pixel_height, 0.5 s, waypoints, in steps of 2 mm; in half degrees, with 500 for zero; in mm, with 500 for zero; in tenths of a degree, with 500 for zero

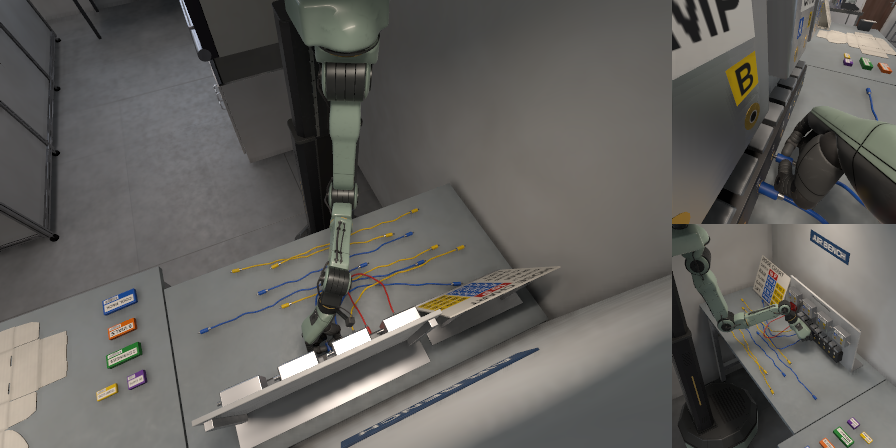R -36 1057 145, 35 88 -32, -90 21 -39, 0, tips 20 44 128, 24 69 132, 8 54 75, -13 52 67. Base. Camera 1968, -1 87 48, 100 1 0

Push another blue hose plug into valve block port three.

R332351458499500500500t505521487i505478485m500500500r500500500 B500500500
